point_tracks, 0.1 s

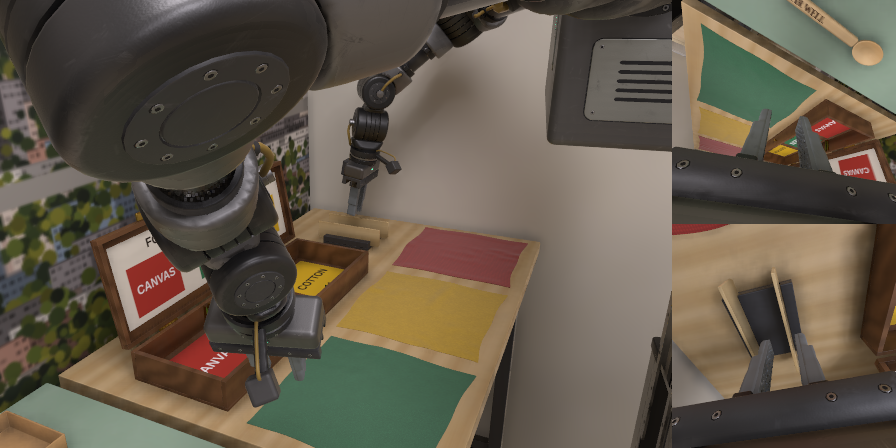R 46 -39 1391, -15 90 42, -42 32 -85, 26. L -62 161 649, 8 63 77, -99 -4 14, 30. Base. Camera 553, -1 -93 -35
0: (362.4, 160.1, 1.341)
1: (357.7, 204.1, 1.411)
2: (350.2, 209.8, 1.372)
10: (261.5, 311.1, 0.557)
11: (259.1, 364.3, 0.653)
12: (302.2, 367.5, 0.646)
base: (0.000, 0.000, 0.000)

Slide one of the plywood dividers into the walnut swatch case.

0: (362.6, 166.3, 1.344)
1: (357.9, 209.8, 1.414)
2: (350.3, 215.7, 1.375)
10: (261.6, 310.9, 0.557)
11: (259.1, 364.1, 0.652)
12: (302.2, 367.3, 0.646)
